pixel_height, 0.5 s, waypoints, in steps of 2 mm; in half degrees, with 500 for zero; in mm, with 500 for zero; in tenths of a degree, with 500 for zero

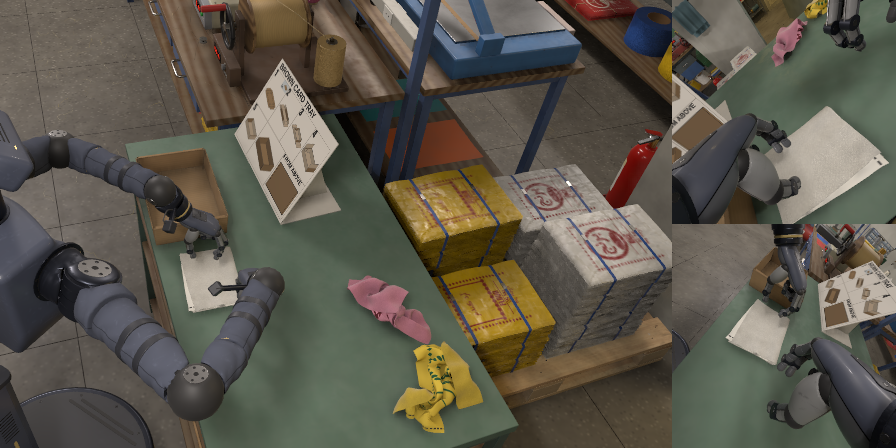R -70 1304 984, -6 100 -2, -22 1 98, 42, tips 15 18 124, 24 75 125, 6 75 125, -10 40 66, -22 39 59. L -188 1348 1169, -2 100 -10, -98 -4 -18, 42, tips 15 -18 124, 24 -75 125, 6 -75 126, -10 -40 65, -21 -39 60. Base. Camera 2270, 8 72 69, 99 -11 0

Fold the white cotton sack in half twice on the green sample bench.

R239293472497562505501t500500500i501500501m500499500r500500500l501500500 L210244460497501502500t500500500m500500500r500500500l500500500 B500500500
